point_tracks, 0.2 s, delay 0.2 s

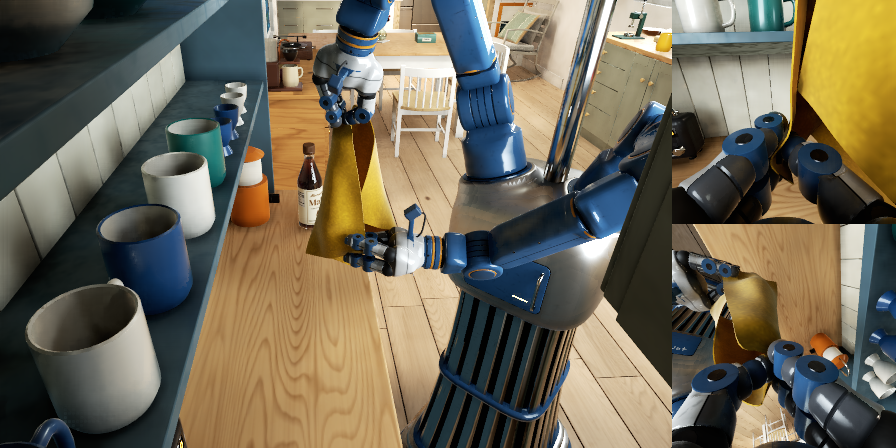R 3 -185 797, -21 68 70, -91 -40 11, 0, tips 0 -18 113, 18 -4 113, -16 -1 115. L 38 42 854, -100 -6 5, 8 -52 85, 0, tips 0 4 116, 20 -6 118, -18 -6 119. Camera 1588, 1 -86 -51
0: (354.2, 43.2, 0.712)
1: (342.5, 113.8, 0.796)
2: (331.5, 109.3, 0.798)
3: (0.000, -0.018, 0.113)
4: (0.018, -0.004, 0.113)
5: (-0.016, -0.001, 0.115)
10: (424.3, 251.0, 0.848)
11: (356.6, 243.5, 0.863)
12: (356.2, 249.8, 0.846)
13: (0.000, 0.004, 0.116)
14: (0.020, -0.006, 0.118)
15: (-0.018, -0.006, 0.119)

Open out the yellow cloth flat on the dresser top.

0: (354.2, 43.1, 0.712)
1: (342.5, 113.7, 0.795)
2: (331.5, 109.2, 0.798)
3: (0.000, -0.009, 0.108)
4: (0.015, -0.011, 0.108)
5: (-0.015, -0.011, 0.107)
13: (0.000, -0.013, 0.103)
14: (0.016, 0.010, 0.109)
15: (-0.016, 0.010, 0.108)
